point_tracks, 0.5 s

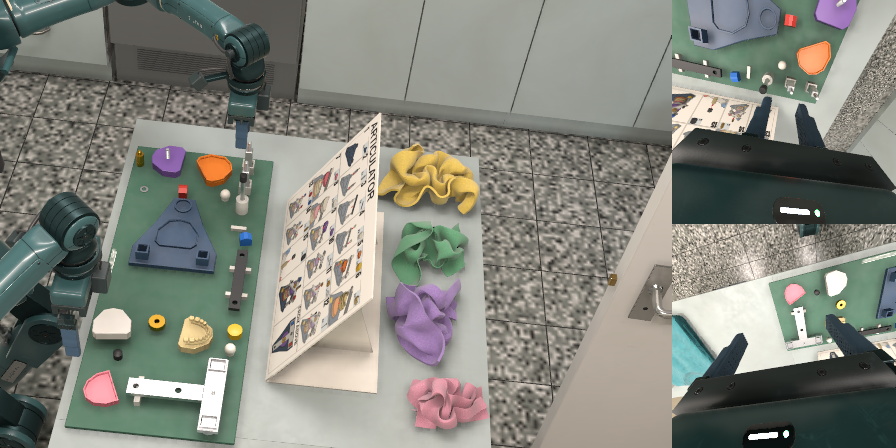R -371 133 1546, -10 66 75, 6 -75 66, 110. L -172 -166 1950, -10 66 75, 6 -74 67, 35. Base. Camera 1543, 10 -66 -75
0: (74.3, 262.3, 1.457)
1: (71.2, 350.7, 1.503)
2: (90.7, 279.3, 1.590)
10: (244.3, 83.6, 1.861)
11: (243.5, 122.8, 1.968)
12: (240.0, 143.2, 1.932)
base: (0.000, 0.000, 0.000)

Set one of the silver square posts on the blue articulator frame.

0: (74.4, 262.4, 1.457)
1: (71.2, 350.8, 1.503)
2: (90.7, 279.3, 1.590)
10: (248.3, 102.3, 1.915)
11: (247.4, 139.5, 2.023)
12: (244.2, 159.4, 1.987)
